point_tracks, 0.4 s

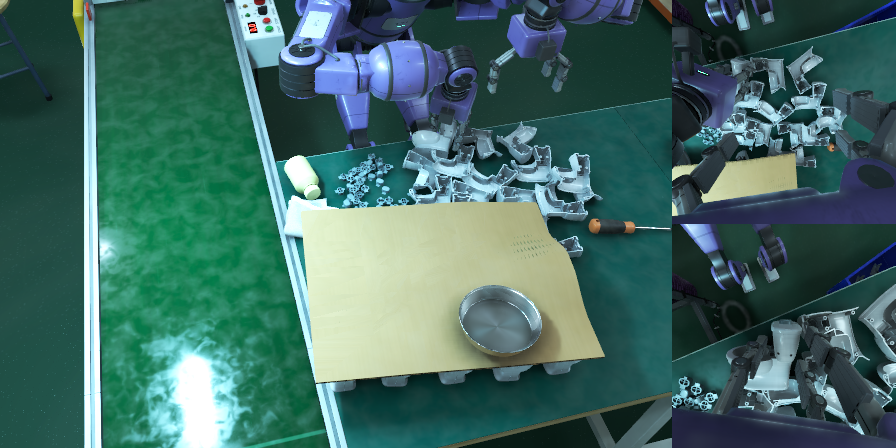R 277 -231 1639, 5 44 90, 93 31 -20, 50. L 409 -304 1455, -1 63 78, 97 -18 15, 128. Camera 1185, 1 -63 -78
0: (451.7, 101.0, 1.532)
1: (432.9, 126.2, 1.646)
2: (460.0, 134.1, 1.632)
10: (533.2, 39.4, 1.362)
11: (551.0, 80.5, 1.466)
12: (488.6, 90.2, 1.444)

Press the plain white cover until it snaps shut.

0: (453.6, 91.2, 1.508)
1: (433.0, 119.7, 1.620)
2: (460.6, 127.7, 1.607)
10: (533.3, 39.5, 1.362)
11: (551.1, 80.6, 1.467)
12: (488.8, 90.3, 1.444)
